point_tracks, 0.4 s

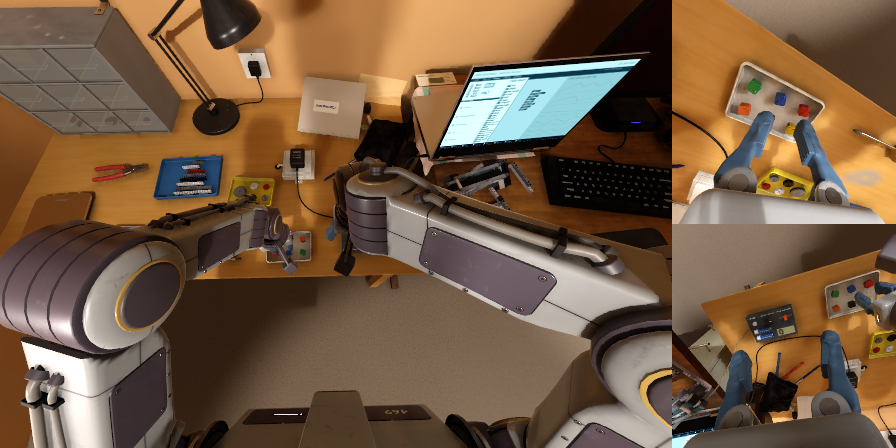R 33 18 462, 0 36 93, -100 2 -1, 72. L -142 60 616, 0 37 93, -96 26 -11, 23. Base. Camera 1312, 0 -36 -93
0: (357.0, 206.0, 0.350)
1: (375.0, 231.7, 0.463)
2: (328.3, 232.7, 0.462)
10: (269.0, 230.4, 0.505)
11: (272.9, 248.0, 0.614)
12: (288.8, 243.6, 0.619)
base: (0.000, 0.000, 0.000)

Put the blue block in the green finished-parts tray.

0: (357.0, 206.0, 0.350)
1: (374.9, 231.7, 0.463)
2: (328.3, 232.7, 0.462)
10: (274.0, 233.2, 0.524)
11: (276.9, 249.7, 0.633)
12: (292.3, 245.0, 0.638)
